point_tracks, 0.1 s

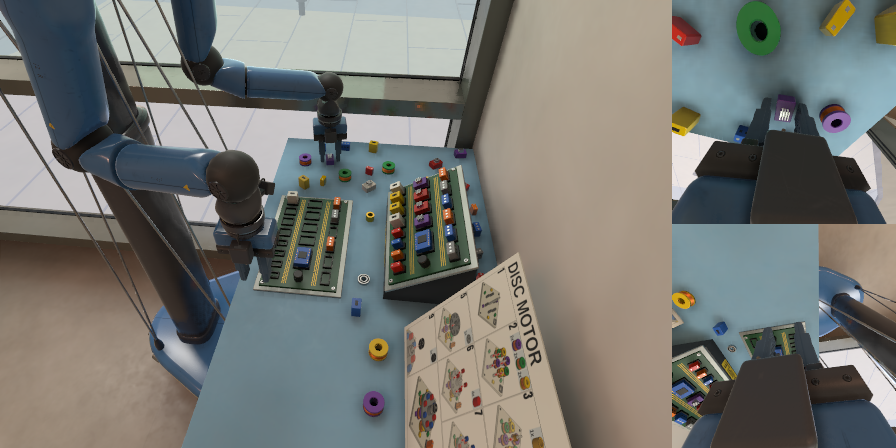R -147 88 745, 0 70 71, -99 -8 8, 30. L -18 -206 1235, 0 70 72, -100 6 -6, 36. Base. Camera 761, 0 -70 -72
0: (243.9, 225.2, 0.659)
1: (268.1, 271.9, 0.743)
2: (241.4, 269.6, 0.747)
10: (328.7, 120.6, 1.149)
11: (320.0, 155.7, 1.234)
12: (338.3, 154.8, 1.237)
base: (0.000, 0.000, 0.000)

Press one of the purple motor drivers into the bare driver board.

0: (244.1, 225.0, 0.659)
1: (268.1, 271.8, 0.743)
2: (241.4, 269.4, 0.747)
10: (328.7, 120.4, 1.149)
11: (325.9, 155.2, 1.234)
12: (332.5, 154.9, 1.235)
